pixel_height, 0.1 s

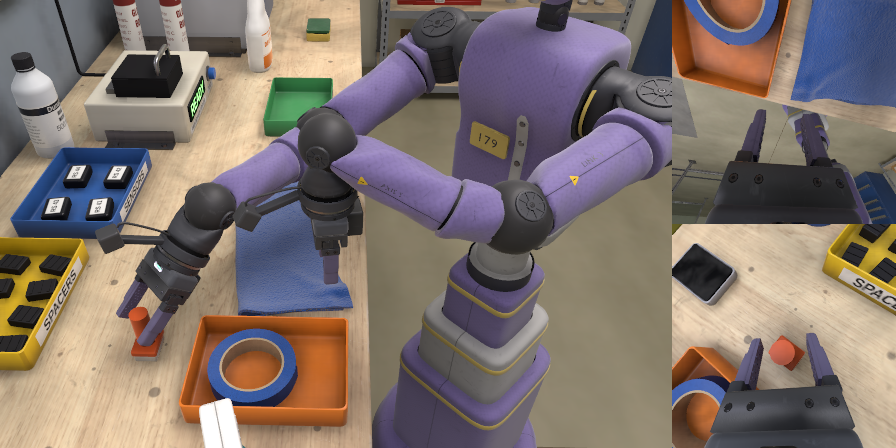R -256 570 472, -55 68 -48, -66 0 75, 50. L -9 507 522, 0 100 0, -14 0 99, 40. Camera 631, 0 65 76, 100 0 0

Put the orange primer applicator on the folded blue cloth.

R136321061500500500463 L327260123
